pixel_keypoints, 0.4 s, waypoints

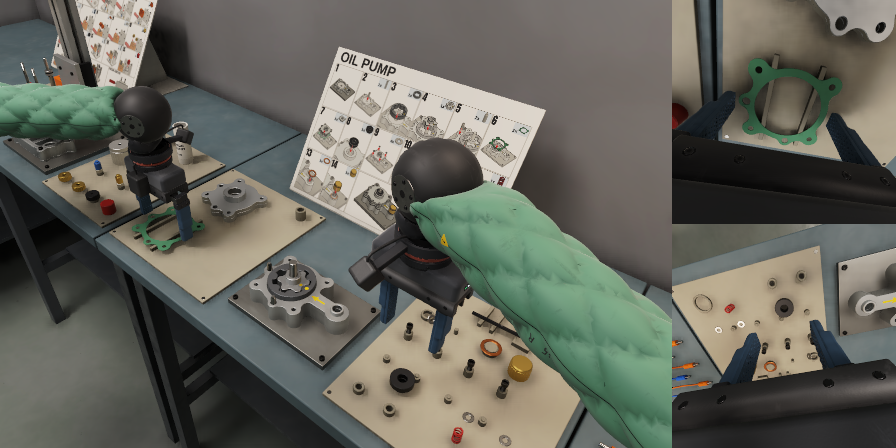R 93 125 632, -3 79 61, -77 -41 50, 60. L -311 -8 945, -3 79 61, 77 41 -49, 110. Base. Camera 1388, 3 -79 -61

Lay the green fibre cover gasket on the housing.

R587540499602676499548627499 L319412504352518504310475504 B499500500
